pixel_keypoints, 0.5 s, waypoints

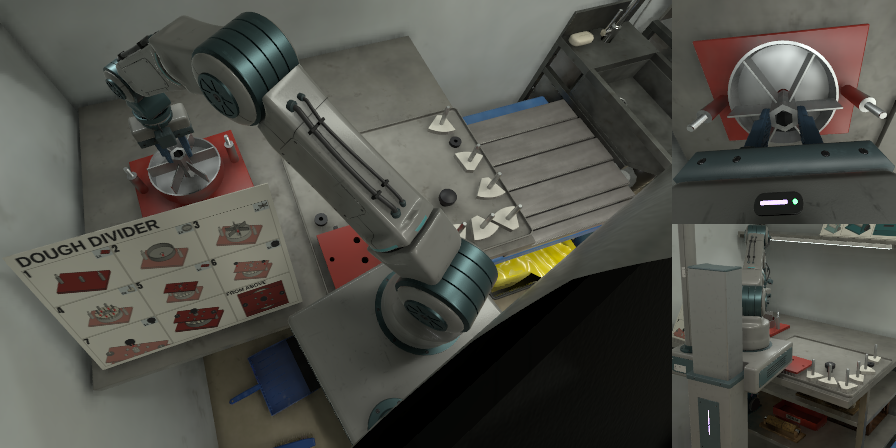R -363 -162 849, -2 44 90, 91 -36 20, 34. Base. Camera 809, 2 -43 -90

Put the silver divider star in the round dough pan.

R325348517336404516354396514 B500500500
